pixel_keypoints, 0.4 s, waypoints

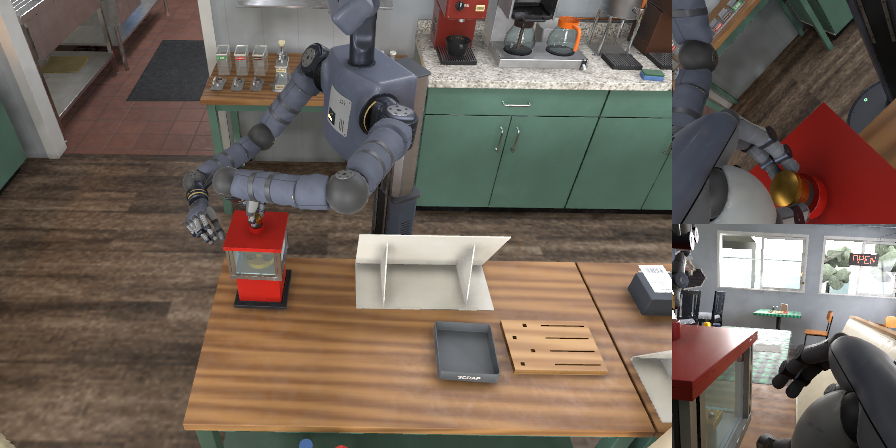R -348 39 1511, 54 84 -1, -22 13 -97, 41, tips 15 19 124, 24 75 125, 6 75 125, -10 40 66, -21 39 60. L -222 -18 1435, -1 75 66, -22 64 -74, 25, tips 16 -25 125, 23 -65 125, 6 -65 125, -10 -43 56, -22 -42 51. Base. Camera 2000, 1 -76 -65

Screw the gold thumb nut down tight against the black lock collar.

R359467500387516503375521498t500500500i500501500m500501500r500500500l500500500 L416437502417494506423484496t500489497i499503498m501502499r500500500l500500500 B500500500
